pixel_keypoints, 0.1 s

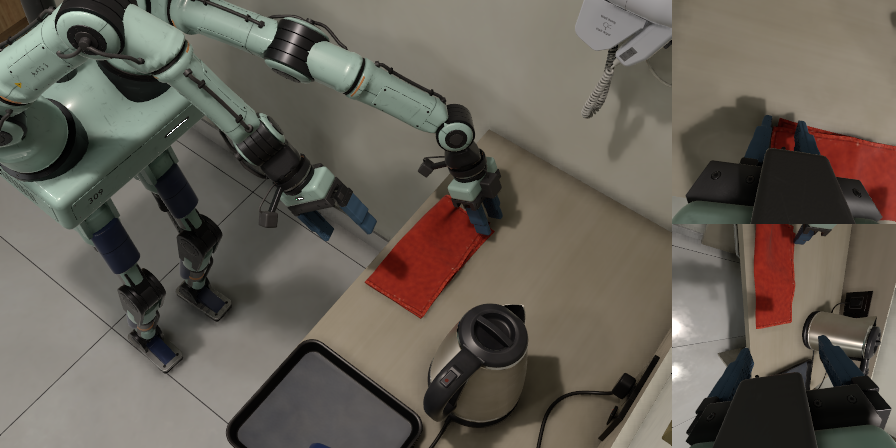R 17 6 1324, 62 62 49, 69 -13 -72, 94. L 289 -7 1478, 38 71 59, -58 68 -44, 34. Camera 2010, 0 -54 -84

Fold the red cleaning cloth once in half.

R464436500486510501534497499 L632429508642513507656485507
